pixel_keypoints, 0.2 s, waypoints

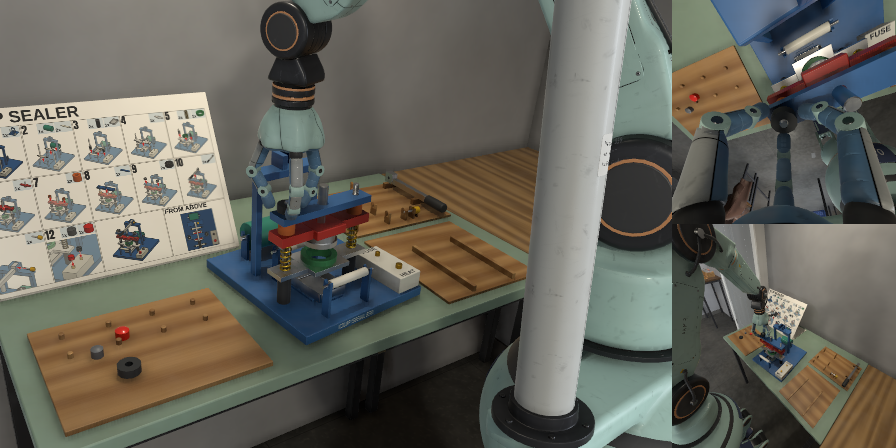R -72 -32 942, -8 90 43, 96 18 -21, 39, tips 0 -28 147, 23 14 146, -24 14 147. Base. Camera 571, 7 -90 -43

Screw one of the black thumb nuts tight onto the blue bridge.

R455351500432462500471472500t500497500i502501500m499501500 B500500500
